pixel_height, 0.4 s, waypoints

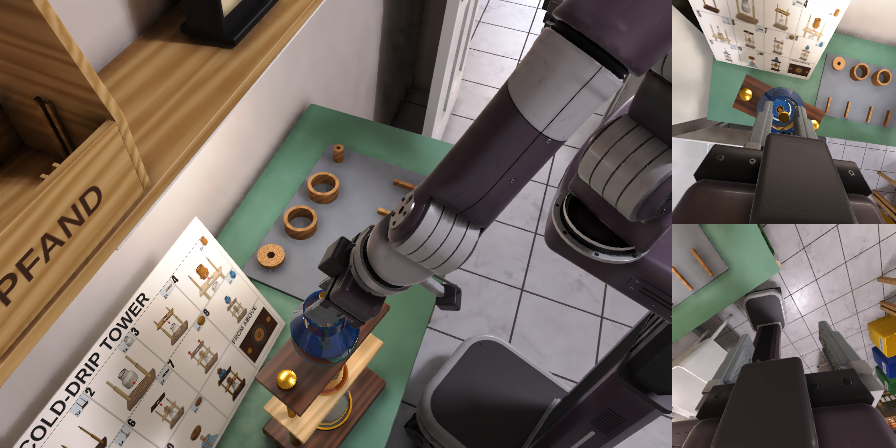R 448 625 938, 0 100 0, 67 0 74, 94. L -5 567 324, -43 88 18, 39 0 92, 32. Base. Camera 959, 1 79 61, 100 -1 0

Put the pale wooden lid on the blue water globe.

R552049333 L334289419500500500500 B500500500
